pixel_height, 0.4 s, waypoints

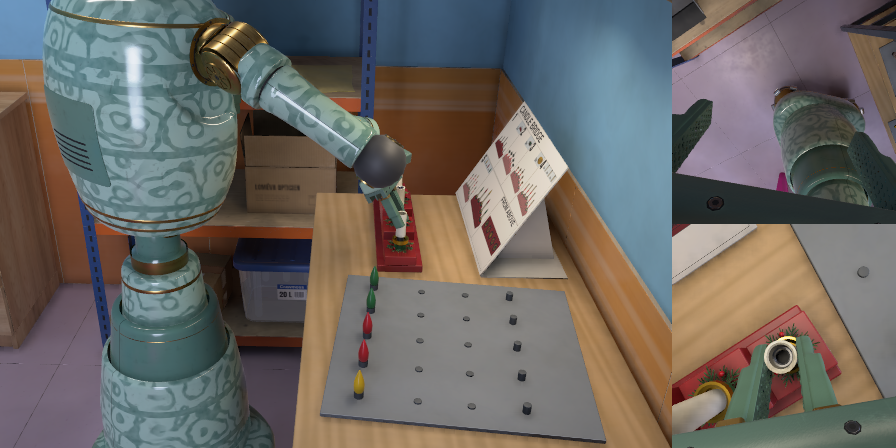R 151 737 1426, 47 87 -18, -37 0 -93, 21. L -297 638 1892, 0 100 0, 73 0 -69, 110. Base. Camera 849, 1 47 88, 100 -1 0

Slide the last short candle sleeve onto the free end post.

R399224098500500500494 L220103212 B500500500
